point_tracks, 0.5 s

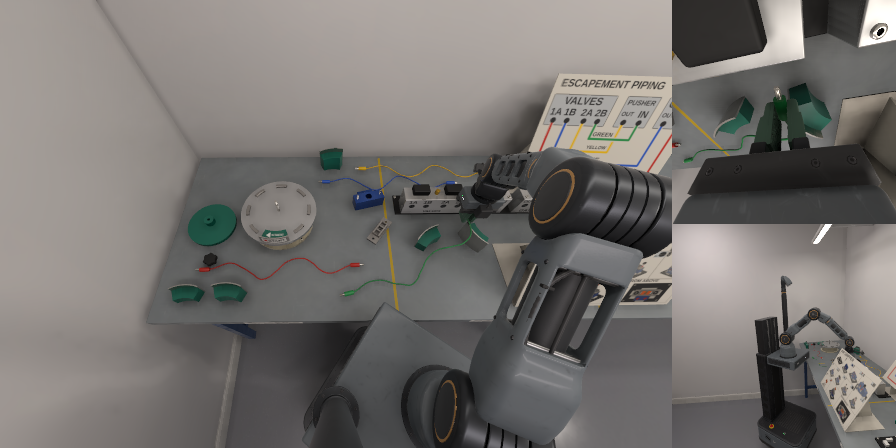R 385 -26 761, 0 51 86, 100 -1 0, 12. Base. Head 35 60. Camera 734, 0 -50 -87
0: (486.7, 188.8, 0.657)
1: (460.8, 214.1, 0.761)
2: (471.5, 214.1, 0.761)
base: (0.000, 0.000, 0.000)
head: (0.612, 1.048)

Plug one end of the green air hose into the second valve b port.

0: (480.5, 191.0, 0.688)
1: (457.8, 214.8, 0.792)
2: (464.3, 214.8, 0.792)
